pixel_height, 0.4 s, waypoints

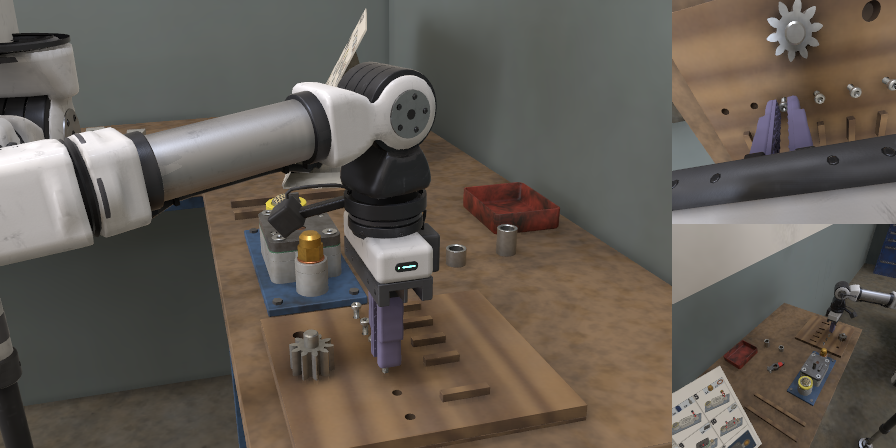R 35 342 566, 0 100 0, -24 0 97, 10. Base. Camera 383, -1 36 93, 100 3 0

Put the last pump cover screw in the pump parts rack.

R385348040500500500515 B500500500
